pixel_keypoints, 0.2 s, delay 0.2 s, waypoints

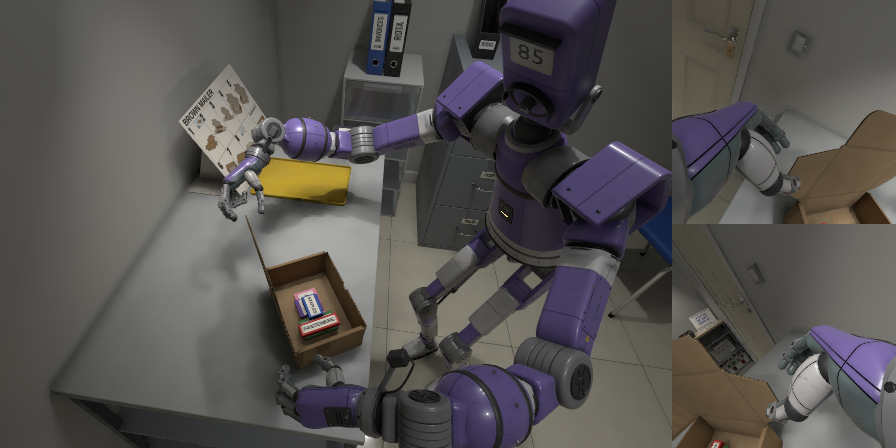R -213 -29 869, 29 95 -15, -93 24 -28, 49, tips 15 15 125, 23 78 125, 6 79 126, -10 41 66. L -55 242 613, -37 -17 91, 91 -28 32, 40, tips 15 -19 125, 22 -75 125, 4 -74 125, -13 -75 122. Base. Camera 805, 4 -70 -71

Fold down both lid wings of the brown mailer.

R398413496423478496397485498t500500500i500499500m500499500r500500500 L491780499483701500447724497t500499499i500501500m500501500r500501500 B500500500
